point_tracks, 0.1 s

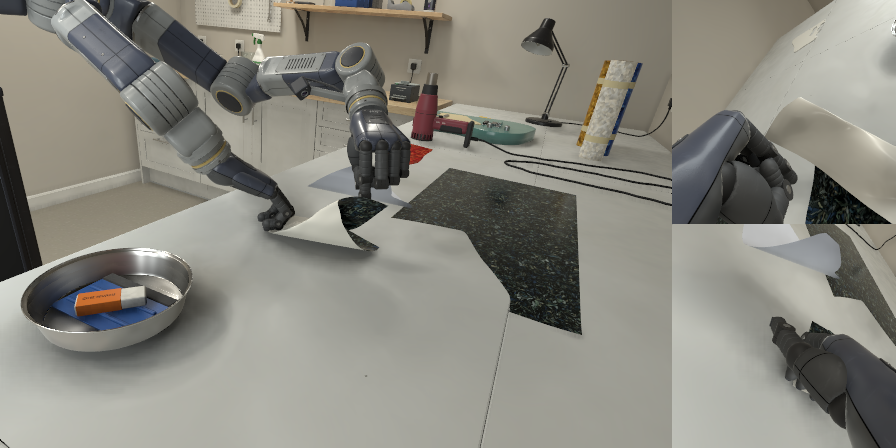R -138 12 646, -7 91 41, 87 -14 46, 0, tips 65 95 80, 23 70 100, 5 72 105, -13 67 100, -30 60 86. L 43 -32 578, -3 99 13, -20 -13 97, 0, tips 21 -44 80, 17 -48 124, 6 -43 75, -10 -40 66, -22 -39 60. Camera 282, 9 -91 -41
0: (247.3, 157.5, 0.596)
1: (242.7, 231.6, 0.641)
2: (254.8, 229.7, 0.651)
3: (0.065, 0.095, 0.080)
4: (0.023, 0.070, 0.100)
5: (0.005, 0.072, 0.105)
6: (-0.013, 0.067, 0.100)
7: (-0.030, 0.060, 0.086)
10: (367.9, 115.0, 0.563)
11: (363.1, 200.5, 0.588)
12: (366.8, 201.5, 0.569)
13: (0.021, -0.044, 0.080)
14: (0.017, -0.048, 0.124)
15: (0.006, -0.043, 0.075)
16: (-0.010, -0.040, 0.066)
17: (-0.022, -0.039, 0.060)

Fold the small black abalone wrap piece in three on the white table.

0: (247.2, 160.6, 0.605)
1: (241.1, 233.3, 0.650)
2: (253.0, 231.5, 0.660)
3: (0.064, 0.096, 0.080)
5: (0.007, 0.074, 0.109)
7: (-0.031, 0.060, 0.086)
10: (368.3, 115.3, 0.564)
11: (363.4, 200.6, 0.588)
12: (367.2, 201.7, 0.569)
13: (0.022, -0.043, 0.081)
14: (0.017, -0.048, 0.125)
